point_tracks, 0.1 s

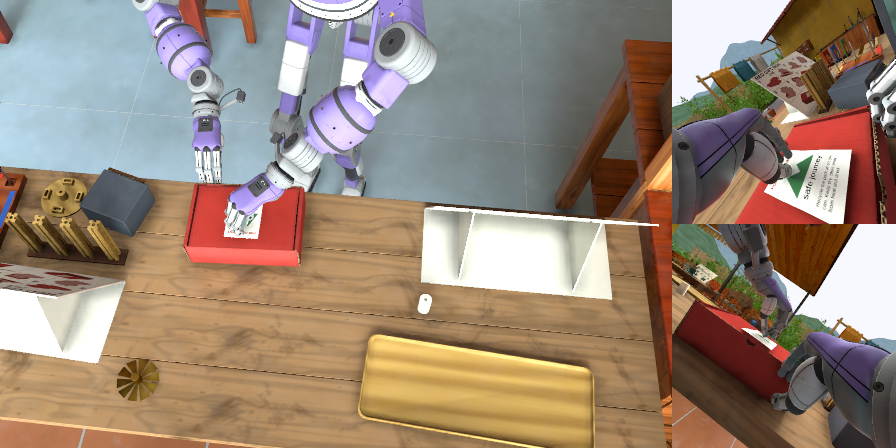R -281 -115 1558, 5 90 43, 5 43 -90, 27, tips 15 26 124, 21 67 126, 4 68 125, -13 67 121. L -214 -5 1454, -29 65 70, 75 -30 59, 6, tips 11 -36 124, 21 -56 125, 4 -57 125, -13 -58 122. Base. Camera 2142, -2 -48 -88
0: (209.6, 125.5, 1.507)
1: (217.3, 171.0, 1.580)
2: (215.0, 178.2, 1.537)
3: (0.015, 0.026, 0.124)
4: (0.021, 0.067, 0.126)
5: (0.004, 0.068, 0.125)
6: (-0.013, 0.067, 0.121)
10: (249.2, 183.0, 1.370)
11: (243.1, 218.8, 1.462)
12: (233.2, 222.3, 1.447)
13: (0.011, -0.036, 0.124)
14: (0.021, -0.056, 0.125)
15: (0.004, -0.057, 0.125)
16: (-0.013, -0.058, 0.122)
base: (0.000, 0.000, 0.000)

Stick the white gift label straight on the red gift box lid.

0: (209.7, 127.6, 1.510)
1: (217.6, 172.6, 1.583)
2: (215.3, 179.9, 1.542)
4: (0.021, 0.068, 0.126)
5: (0.004, 0.068, 0.126)
10: (251.3, 175.0, 1.385)
11: (247.2, 210.0, 1.481)
12: (233.7, 214.7, 1.460)
13: (0.013, -0.026, 0.127)
14: (0.021, -0.057, 0.125)
